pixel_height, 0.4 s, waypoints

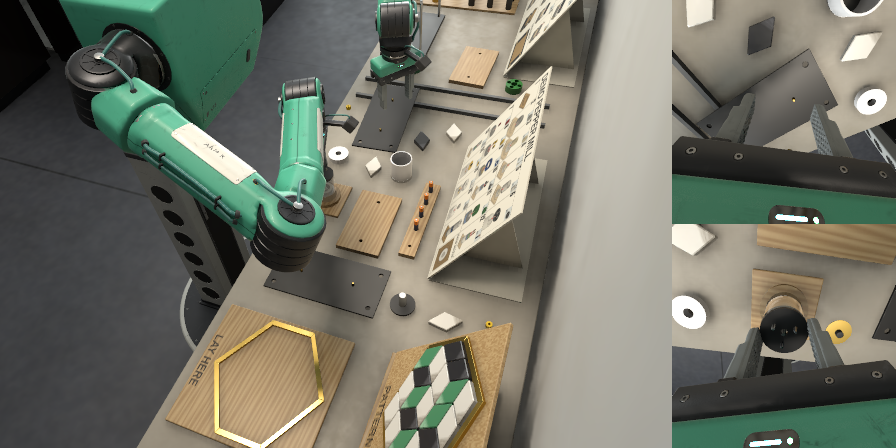R -118 877 893, 6 100 0, -7 0 -100, 50. L 67 844 1094, 0 100 0, -88 0 -47, 61. Base. Camera 975, -7 77 64, 100 10 0

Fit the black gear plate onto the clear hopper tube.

R321171094500500500490 L395097131500500500500 B500501500
